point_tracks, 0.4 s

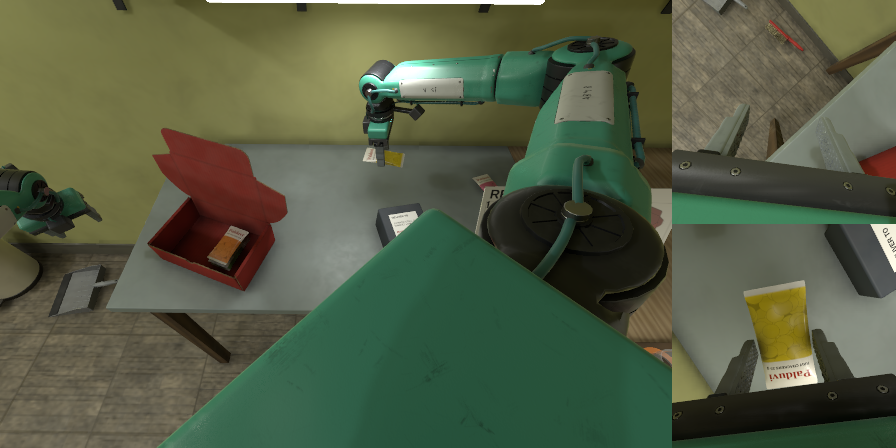R 131 -195 853, 17 60 78, -26 79 -55, 57. L -620 2 738, -22 30 93, 80 -49 35, 70. Base. Head -43 54. Camera 731, 0 -59 -81
0: (379.9, 115.3, 0.758)
1: (384.5, 143.9, 0.874)
2: (379.7, 162.5, 0.831)
10: (45.0, 206.2, 0.627)
11: (97.6, 214.8, 0.754)
12: (56.7, 233.1, 0.722)
base: (0.000, 0.000, 0.000)
head: (-0.756, 0.941)

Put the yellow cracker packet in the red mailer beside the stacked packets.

0: (350.1, 108.3, 0.692)
1: (356.0, 139.2, 0.810)
2: (357.1, 158.9, 0.767)
10: (45.0, 206.2, 0.627)
11: (97.6, 214.7, 0.754)
12: (56.7, 233.1, 0.722)
